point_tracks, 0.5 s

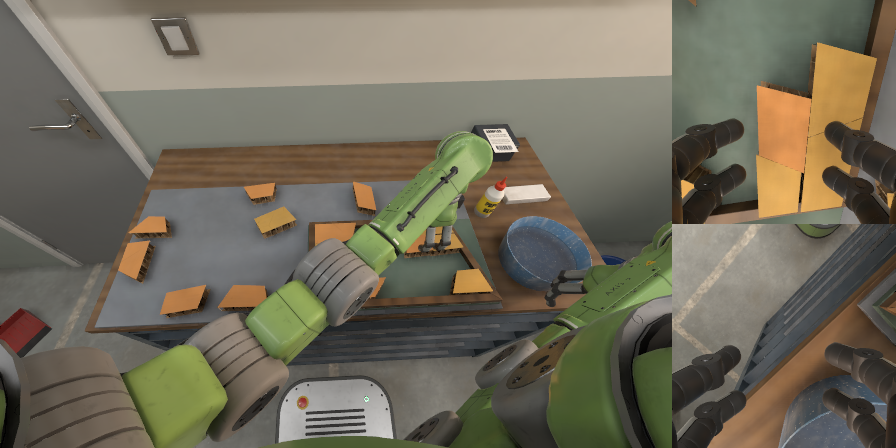R 499 175 593, 0 56 83, -75 -55 37, 58, tips 18 -37 147, 18 37 146, -18 37 146, -18 -37 146. L 221 22 701, 1 55 83, -12 -83 55, 56, tips 18 36 146, 18 -36 146, -18 -36 147, -18 37 147. Base. Head -3 56. Camera 700, 0 -56 -83
0: (621.0, 284.8, 0.493)
1: (593.1, 319.1, 0.578)
2: (553.7, 294.5, 0.607)
3: (0.018, -0.037, 0.147)
4: (0.018, 0.037, 0.146)
5: (-0.018, 0.037, 0.146)
6: (-0.018, -0.037, 0.146)
10: (438.6, 202.3, 0.601)
11: (419.8, 219.6, 0.721)
12: (428.6, 245.3, 0.680)
13: (0.018, 0.036, 0.146)
14: (0.018, -0.036, 0.146)
15: (-0.018, -0.036, 0.147)
16: (-0.018, 0.037, 0.147)
base: (0.000, 0.000, 0.000)
head: (-0.046, 0.980)

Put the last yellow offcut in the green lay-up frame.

0: (553.2, 224.4, 0.563)
1: (538.7, 259.5, 0.653)
2: (502.4, 246.2, 0.672)
3: (0.018, -0.038, 0.147)
4: (0.018, 0.039, 0.146)
5: (-0.018, 0.039, 0.146)
6: (-0.018, -0.039, 0.146)
10: (392.5, 205.2, 0.592)
11: (379.5, 222.4, 0.712)
12: (389.5, 248.3, 0.671)
13: (0.018, 0.035, 0.147)
14: (0.018, -0.037, 0.146)
